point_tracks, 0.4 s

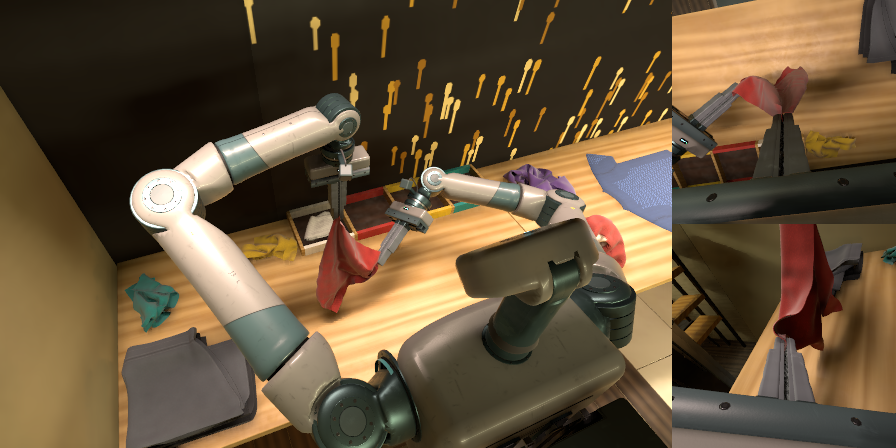R 117 94 1117, -57 81 -13, -53 -24 81, 2. L 3 -25 974, 0 68 74, -94 24 -22, 2. Base. Camera 1097, -1 -68 -73
0: (403.4, 221.9, 1.133)
1: (381.3, 259.7, 1.108)
2: (376.3, 257.1, 1.125)
10: (336.2, 172.9, 0.886)
11: (331.7, 213.5, 0.972)
12: (340.6, 211.2, 0.977)
base: (0.000, 0.000, 0.000)

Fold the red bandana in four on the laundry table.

0: (408.3, 215.3, 1.113)
1: (386.9, 255.1, 1.105)
2: (382.4, 252.3, 1.121)
10: (334.9, 176.7, 0.892)
11: (332.0, 217.6, 0.976)
12: (338.6, 213.6, 0.984)
